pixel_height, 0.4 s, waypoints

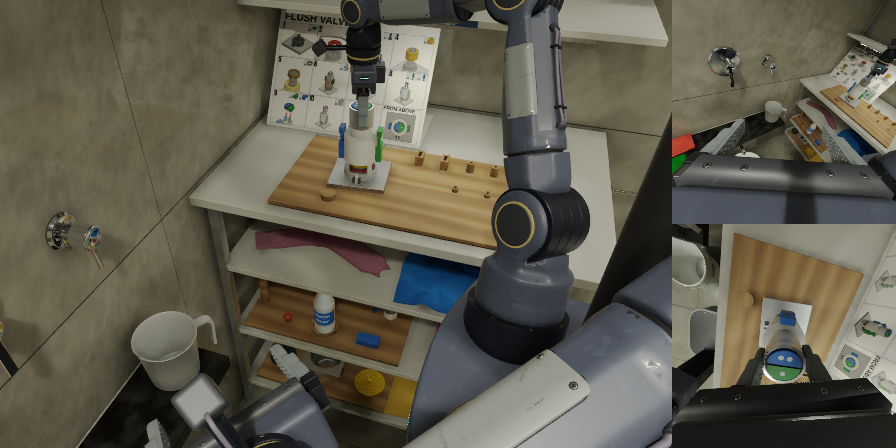R 49 537 1033, 0 100 0, -1 0 100, 51. L -104 412 269, -42 44 80, 83 -17 53, 110. Base. Camera 707, -1 63 78, 100 1 0

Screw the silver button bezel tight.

R361114170500500500515 L222396295500500500500 B500500500
